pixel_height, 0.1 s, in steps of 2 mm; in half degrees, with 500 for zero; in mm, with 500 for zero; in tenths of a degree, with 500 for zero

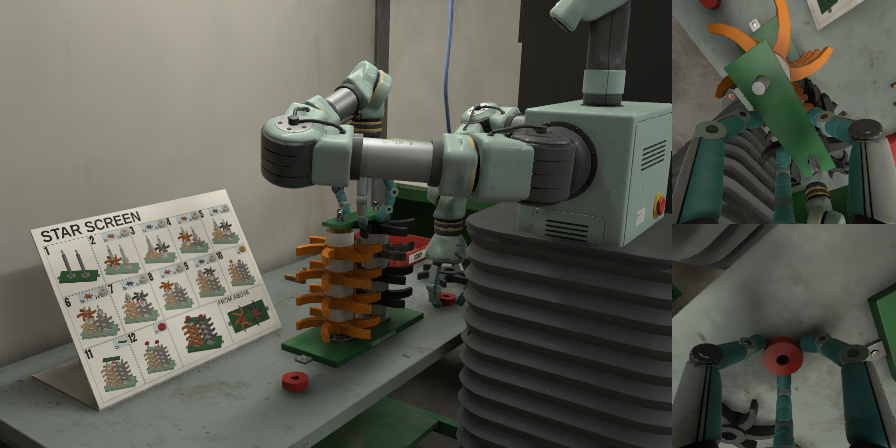R 244 537 1463, 0 100 0, -98 0 19, 45, tips 0 -32 146, 25 15 145, -25 15 145. L 55 311 1291, 0 100 0, -80 0 61, 53, tips 0 38 147, 27 -17 146, -28 -17 146. Base. Camera 1331, 0 25 97, 100 -1 0

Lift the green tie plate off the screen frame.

R445281415500508500513t500495501i506504501m494504501 L363215510500500500456t500477493i481513491m519514491 B500500500
